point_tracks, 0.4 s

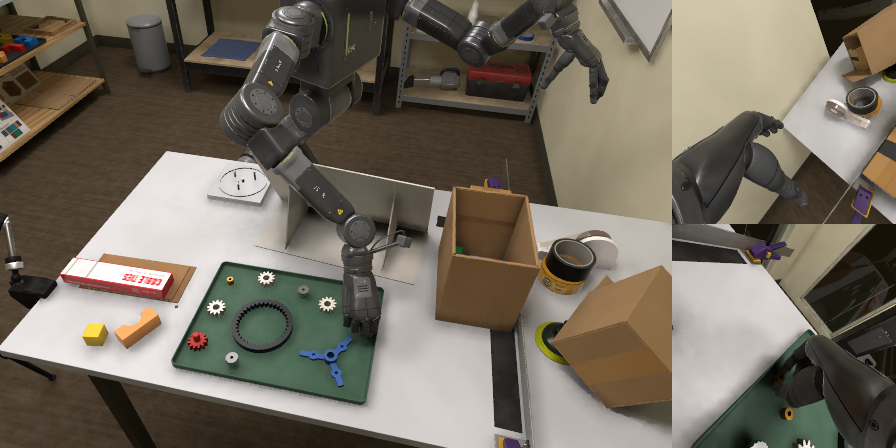R 65 224 1018, -2 74 67, 14 67 -73, 2, tips 15 34 124, 16 58 125, 6 44 71, -10 40 63, -21 39 57. L 563 -320 1139, -2 74 67, -83 -39 40, 96, tips 15 12 123, 21 -106 124, 4 -106 125, -13 -107 122, -28 -104 102. Base. Camera 871, 2 -74 -67
0: (369.2, 291.3, 0.937)
1: (364.2, 322.7, 1.026)
2: (366.2, 331.4, 1.010)
3: (0.015, 0.034, 0.124)
4: (0.016, 0.058, 0.125)
5: (0.006, 0.044, 0.071)
6: (-0.010, 0.040, 0.063)
7: (-0.021, 0.039, 0.057)
10: (587.7, 40.4, 1.058)
11: (544.4, 83.6, 1.162)
12: (593.9, 96.9, 1.116)
13: (0.015, 0.012, 0.123)
14: (0.021, -0.106, 0.124)
15: (0.004, -0.106, 0.125)
16: (-0.013, -0.107, 0.122)
17: (-0.028, -0.104, 0.102)
base: (0.000, 0.000, 0.000)

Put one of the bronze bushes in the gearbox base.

0: (369.9, 276.8, 0.910)
1: (364.6, 310.8, 0.998)
2: (366.8, 318.6, 0.984)
3: (0.016, 0.044, 0.121)
4: (0.017, 0.048, 0.122)
5: (0.006, 0.044, 0.067)
6: (-0.010, 0.040, 0.059)
7: (-0.021, 0.040, 0.053)
base: (0.000, 0.000, 0.001)
